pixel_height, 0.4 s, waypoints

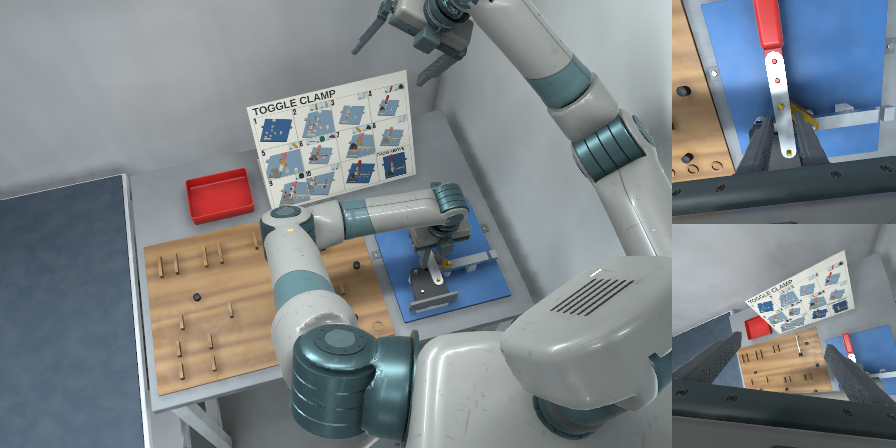R 92 735 777, -39 87 29, 88 45 -14, 128. L 221 1225 613, 0 100 0, 97 0 25, 32. Camera 1292, -1 86 51, 100 1 0

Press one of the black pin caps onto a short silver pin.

R389062557 L431258075500500500498
